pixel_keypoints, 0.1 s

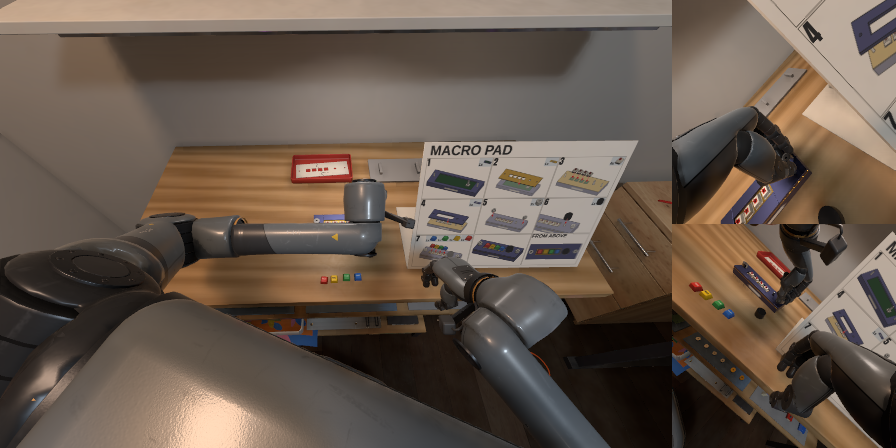R 213 147 554, 1 60 80, -16 -79 60, 31, tips 17 23 123, 26 71 125, 6 71 125, -13 40 67. L 96 -13 675, 0 56 83, -28 80 -54, 9, tips 17 -32 124, 24 -58 126, 6 -57 125, -13 -40 67. Head 22 56. Camera 595, 0 -56 -83

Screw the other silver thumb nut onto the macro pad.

R617561500601616503594586497t500501500i500500500m500500500r500499499 L542446501534496505537488497t501492498i500505498m500501499r500500499
